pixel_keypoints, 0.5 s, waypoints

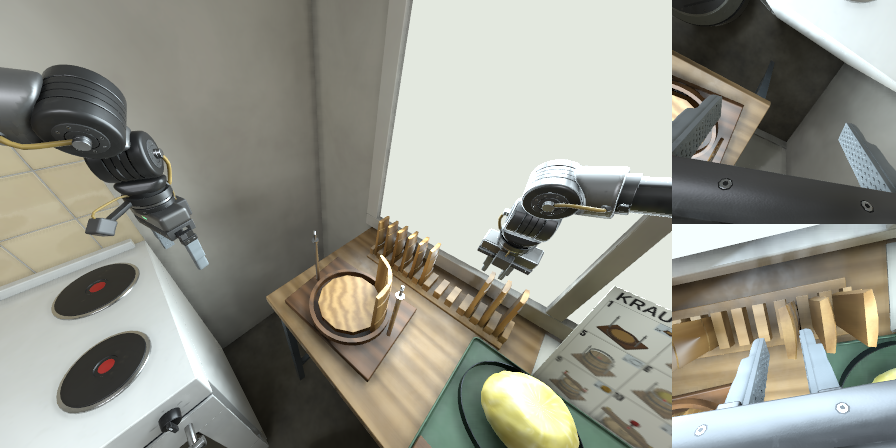R 425 125 602, 17 64 75, 71 45 -55, 30. L -325 59 477, 0 79 62, -87 -31 39, 110. Base. Camera 684, 0 -79 -62

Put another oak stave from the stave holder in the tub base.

R676531503648561502668578501 L319470500 B500500501
